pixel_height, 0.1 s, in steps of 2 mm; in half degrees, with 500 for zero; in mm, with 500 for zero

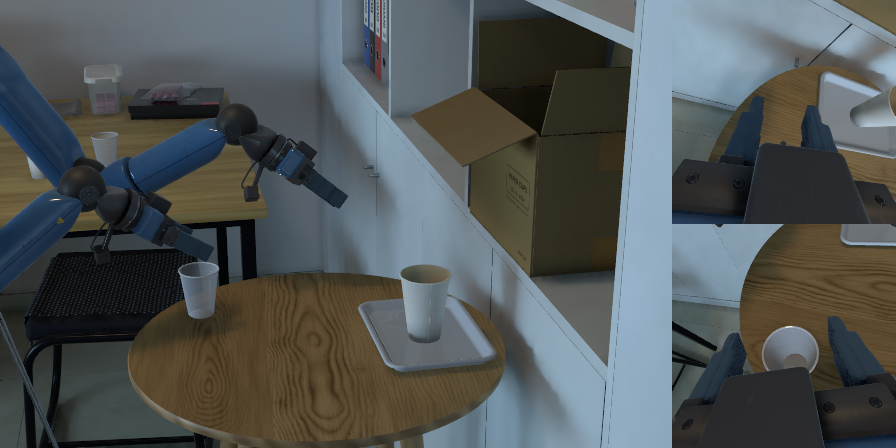R -252 682 1789, 72 57 40, 48 0 -87, 84. L -8 650 1928, 79 62 -3, 18 -26 -95, 40. Camera 1596, 0 34 94, 100 1 0

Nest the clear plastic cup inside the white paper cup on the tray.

R193245454 L335200470
